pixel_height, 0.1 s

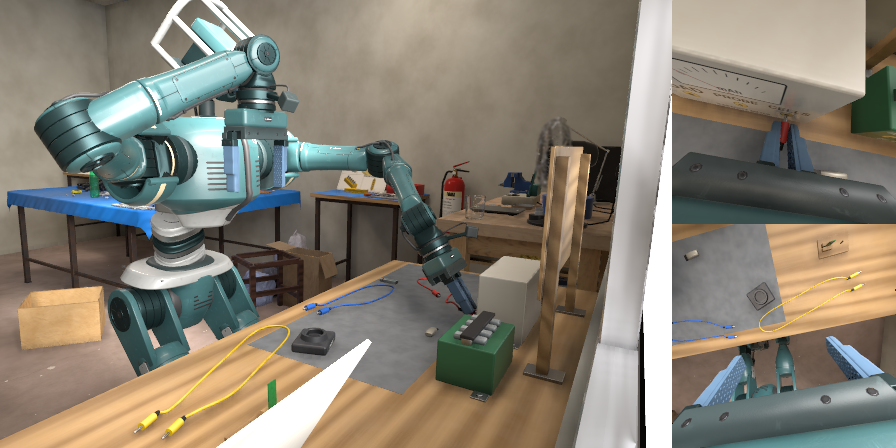R -134 71 818, 0 100 0, -52 0 -85, 110. L 281 331 941, 49 82 -31, -53 0 -84, 11. Base. Camera 375, 0 17 99, 100 -2 0

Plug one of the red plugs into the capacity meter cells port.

L468306044500500500489 B500500500
